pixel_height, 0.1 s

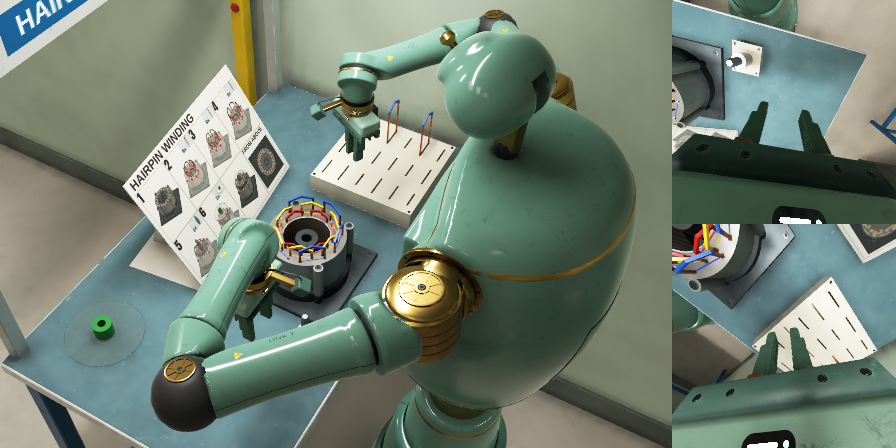R 59 1140 1235, 0 100 1, -53 -1 85, 18. L -116 1113 770, 1 100 0, -49 0 -87, 44. Base. Camera 1334, 1 74 67, 100 -2 0

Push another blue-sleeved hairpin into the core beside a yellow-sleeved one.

R371139192500485500500 L257321221500500500500 B500500500
